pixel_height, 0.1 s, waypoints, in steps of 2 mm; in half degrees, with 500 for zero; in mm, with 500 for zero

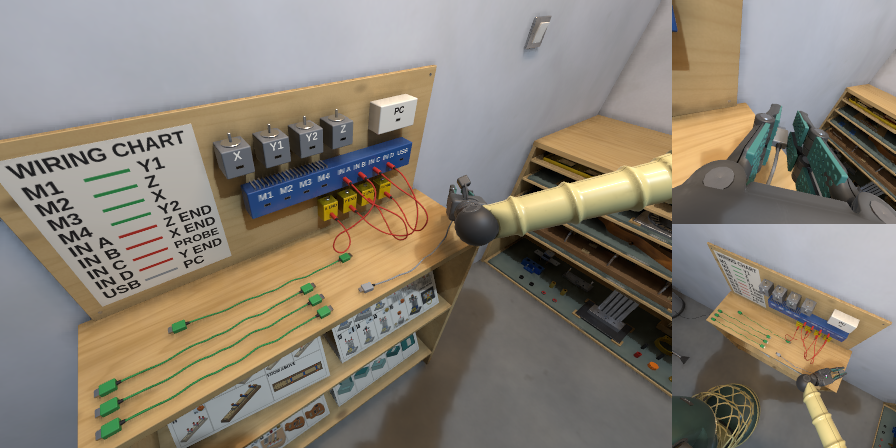R 349 484 710, 19 30 93, 98 -1 -20, 19. Camera 1387, 0 64 77, 100 -1 0

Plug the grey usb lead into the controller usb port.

R453183472499472500481
